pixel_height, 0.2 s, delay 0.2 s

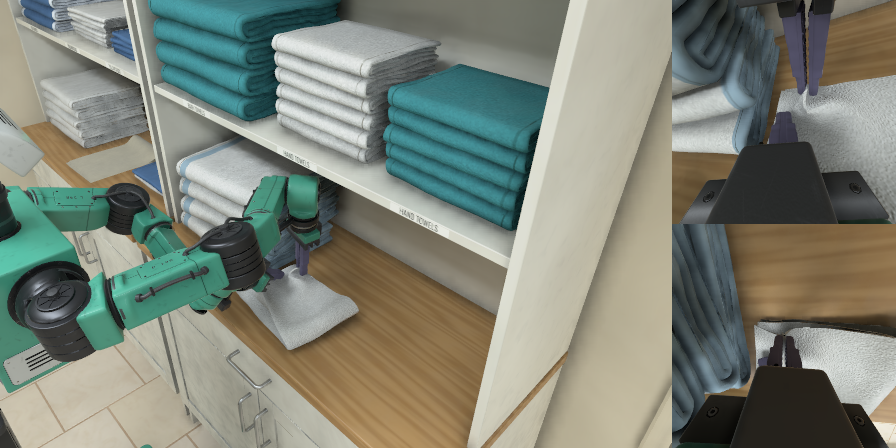R -79 768 982, -6 99 13, 57 14 -81, 4. L -136 782 977, 37 57 73, 77 25 -59, 0. Camera 810, 0 55 84, 100 0 0

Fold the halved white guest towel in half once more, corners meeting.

R298265040501500501496 L277274025500500500504
